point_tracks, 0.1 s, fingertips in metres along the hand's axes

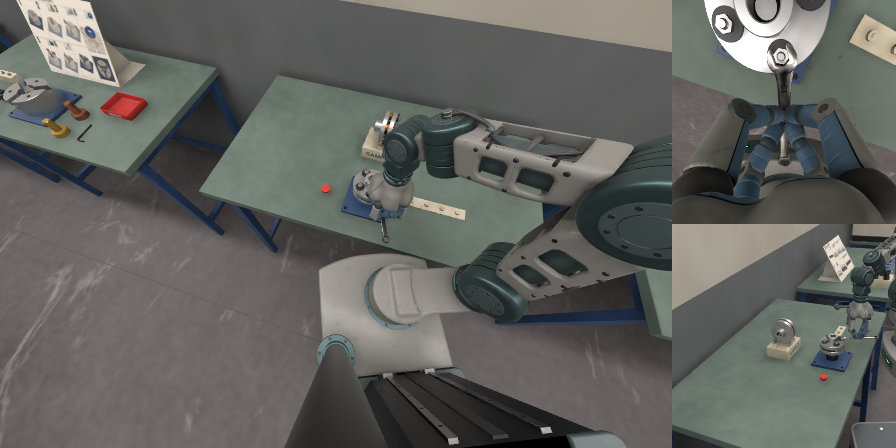R 132 -38 636, 0 42 91, 75 60 -28, 7, tips 0 -13 157, 14 0 157, 0 13 158, -12 0 158. Base. Camera 684, 0 -42 -91
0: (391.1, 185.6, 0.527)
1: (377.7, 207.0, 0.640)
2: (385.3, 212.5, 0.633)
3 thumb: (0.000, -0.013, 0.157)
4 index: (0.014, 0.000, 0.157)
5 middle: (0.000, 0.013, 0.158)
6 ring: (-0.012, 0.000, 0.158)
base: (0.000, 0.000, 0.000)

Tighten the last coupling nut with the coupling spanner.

0: (392.8, 185.2, 0.528)
1: (379.9, 207.5, 0.639)
2: (385.8, 211.4, 0.634)
3 thumb: (0.000, 0.017, 0.136)
4 index: (-0.028, 0.000, 0.121)
5 middle: (0.000, -0.030, 0.120)
6 ring: (0.030, 0.000, 0.120)
